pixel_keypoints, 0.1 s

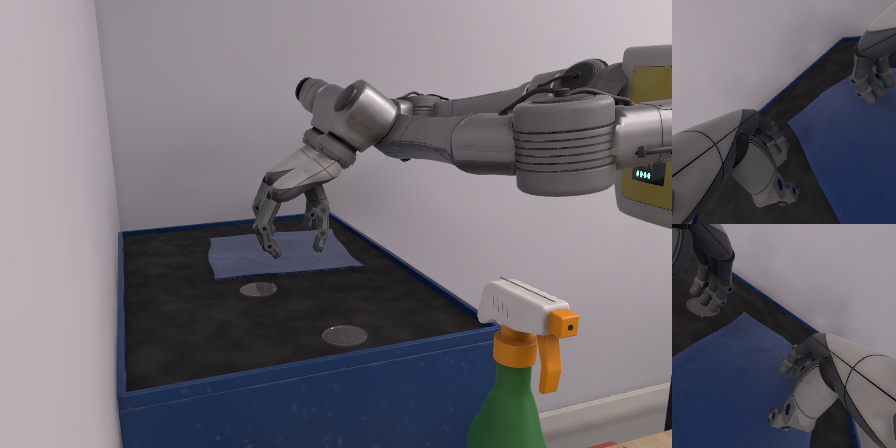R -88 1 1115, 2 97 25, -97 8 -22, 52, tips 13 17 134, 25 85 135, 7 84 136, -11 85 131. L -63 32 946, 3 97 25, 98 -8 20, 51, tips 13 -17 134, 25 -85 136, 6 -85 135, -11 -86 131. Camera 330, -2 -97 -26

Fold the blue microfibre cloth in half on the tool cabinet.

R440406529459497527424500529t500500500i500500500m500501500r500500500 L449425536475529536430535535t500500500i500500500m500501500r500500500
